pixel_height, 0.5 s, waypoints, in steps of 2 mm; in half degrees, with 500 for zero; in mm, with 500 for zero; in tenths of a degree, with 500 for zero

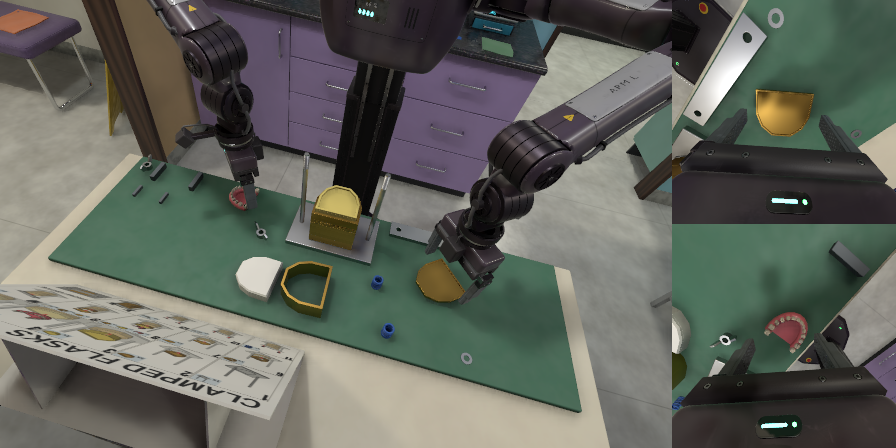R -125 554 527, 7 100 -3, -40 5 92, 86. L 283 549 347, 0 100 0, 40 0 -92, 105. Base. Camera 1466, 10 77 63, 99 -12 0

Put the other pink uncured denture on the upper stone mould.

R245186458496428503494 L447272458 B500500500
